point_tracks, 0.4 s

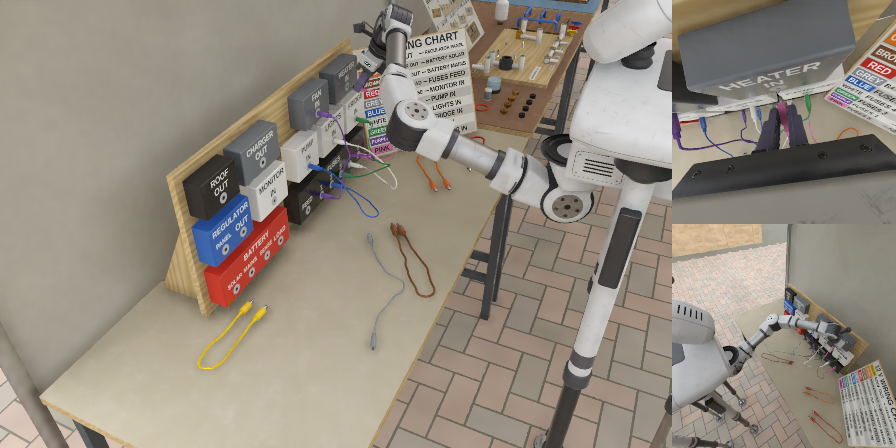R 66 -383 1686, -39 57 72, 46 -56 69, 12. Base. Camera 1051, -4 -79 -61
0: (377.9, 51.2, 1.599)
1: (356.3, 87.1, 1.674)
2: (361.3, 82.5, 1.697)
base: (0.000, 0.000, 0.000)

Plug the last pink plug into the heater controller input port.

0: (375.8, 51.1, 1.601)
1: (355.8, 86.5, 1.681)
2: (358.9, 83.6, 1.694)
